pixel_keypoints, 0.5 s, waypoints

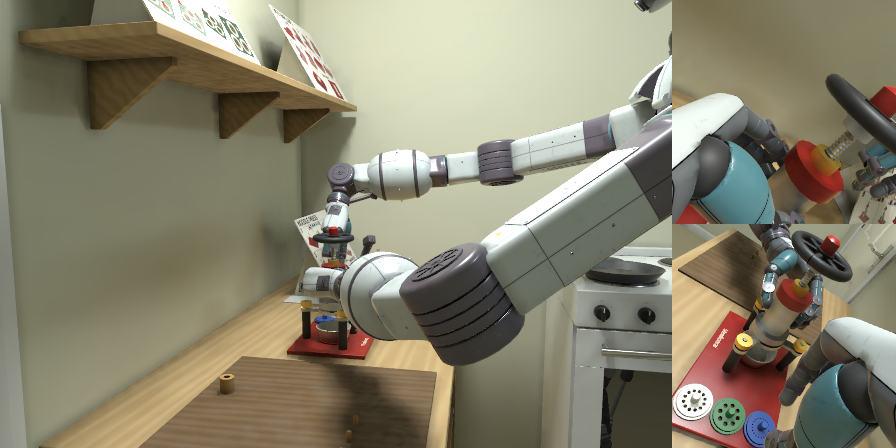R 4 108 1531, 1 99 12, -33 11 -94, 15, tips 22 33 153, 23 83 155, 9 54 93. L -8 149 1336, 22 23 95, 97 2 -23, 42, tips 21 -27 153, 34 -89 154, 9 -89 154. Base. Camera 457, -1 -99 -12

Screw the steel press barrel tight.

R500492501503556498499558503t500500500i500500500m500500500 L467579517503592498488589507t503467491i497517496m499517495 B500500500
